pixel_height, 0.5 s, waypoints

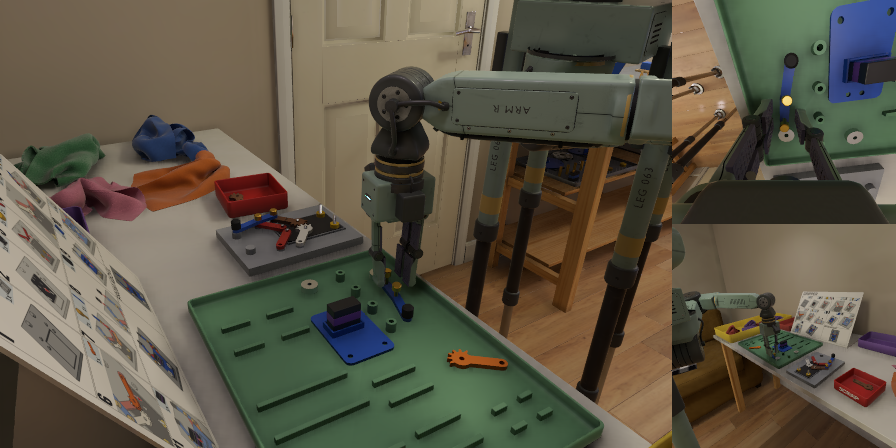R 84 394 630, 0 100 0, -94 0 -35, 28. Camera 436, 0 45 89, 100 -1 0

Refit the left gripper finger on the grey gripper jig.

R391280024500500500500
